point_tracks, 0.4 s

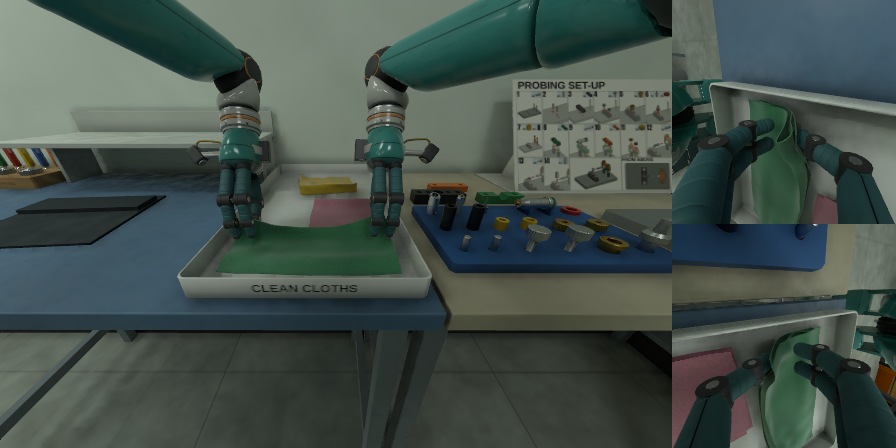R 70 2 360, -5 100 4, 1 4 -100, 20, tips 0 -19 146, 12 18 146, -12 18 147. L -140 5 359, 6 100 4, -1 -4 100, 21, tips 0 20 146, 12 -19 147, -12 -18 147. Base. Head 0 29. Camera 1063, 0 -88 -48
0: (383.0, 148.5, 0.355)
1: (376.5, 223.6, 0.380)
2: (381.6, 224.8, 0.340)
3: (0.000, -0.019, 0.146)
4: (0.012, 0.018, 0.146)
5: (-0.012, 0.018, 0.147)
10: (242.1, 150.2, 0.354)
11: (252.2, 225.2, 0.380)
12: (242.3, 226.6, 0.339)
13: (0.000, 0.020, 0.146)
14: (0.012, -0.019, 0.147)
15: (-0.012, -0.018, 0.147)
base: (0.000, 0.000, 0.000)
head: (0.000, 0.498)

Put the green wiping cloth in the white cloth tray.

0: (384.1, 146.1, 0.345)
1: (375.6, 220.9, 0.385)
2: (380.5, 225.0, 0.345)
3: (0.000, -0.019, 0.145)
4: (0.012, 0.019, 0.147)
10: (239.7, 146.4, 0.344)
11: (253.4, 221.2, 0.385)
12: (244.0, 225.5, 0.344)
13: (0.000, 0.020, 0.145)
14: (0.012, -0.018, 0.147)
15: (-0.012, -0.019, 0.146)
